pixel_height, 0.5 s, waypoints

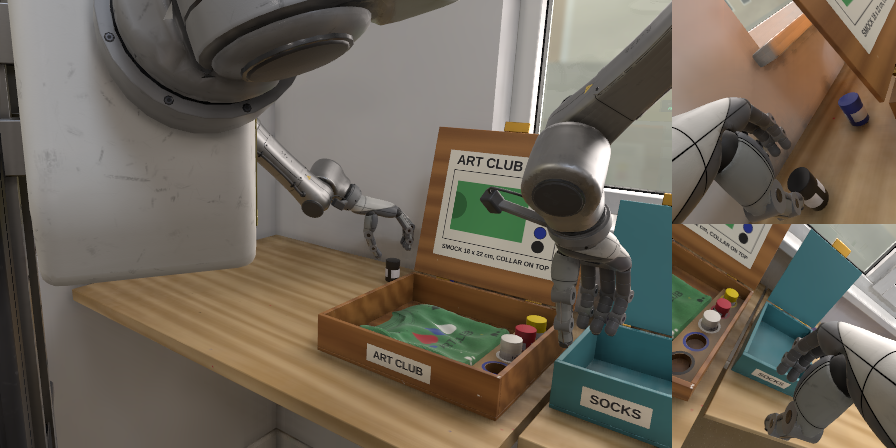R 306 294 665, 0 100 0, 75 0 66, 49, tips 13 18 134, 25 84 135, 7 83 135, -11 84 131. L 142 389 1315, 29 96 5, -94 29 -16, 53, tips 13 -16 134, 25 -85 135, 6 -85 135, -11 -86 132. Base. Camera 471, 1 25 97, 100 -2 0

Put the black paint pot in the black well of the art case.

R576326177500500500501t500500500i500500500m500500500r500500500 L391262045500500500501t500500500i500501500m500500500r500501500 B500500500
